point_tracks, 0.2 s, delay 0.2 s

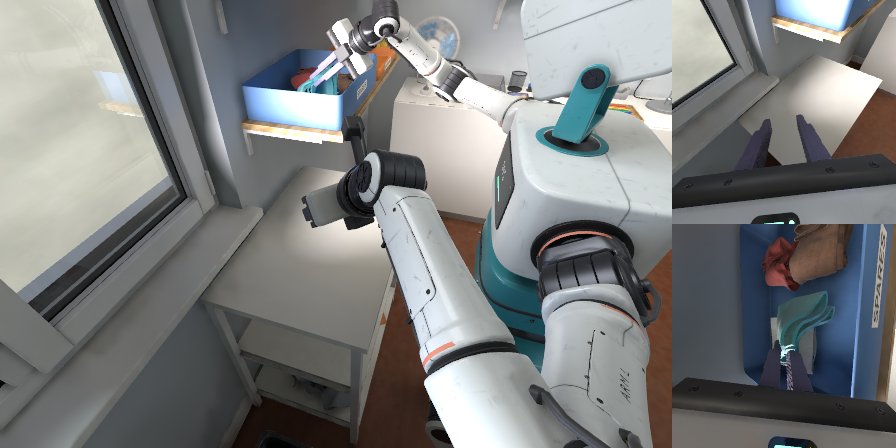R -54 -414 943, -65 21 73, 55 79 26, 10. L -26 -27 610, -34 8 94, 88 -34 34, 44. Base. Camera 1545, -2 -75 -66
0: (344.2, 53.1, 0.855)
1: (313.0, 72.9, 0.939)
2: (318.9, 82.5, 0.947)
10: (344.6, 198.3, 0.497)
11: (336.3, 202.6, 0.621)
12: (305.2, 213.8, 0.599)
base: (0.000, 0.000, 0.000)

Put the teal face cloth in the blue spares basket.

0: (339.5, 58.7, 0.843)
1: (313.0, 80.6, 0.937)
2: (318.0, 88.7, 0.941)
10: (344.7, 198.2, 0.497)
11: (336.4, 202.5, 0.621)
12: (305.2, 213.7, 0.599)
